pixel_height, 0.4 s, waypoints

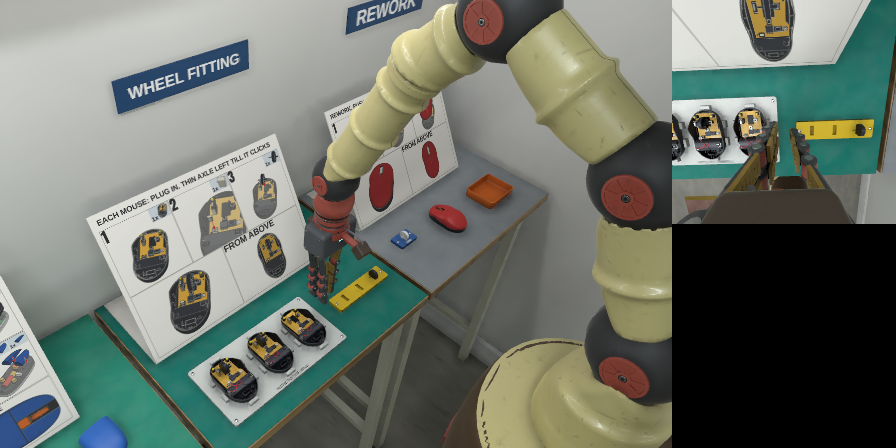R 43 839 753, -1 100 0, 69 1 72, 18. Base. Camera 910, 5 66 75, 100 -8 0

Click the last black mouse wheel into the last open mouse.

R368261066501500499500 B500500500
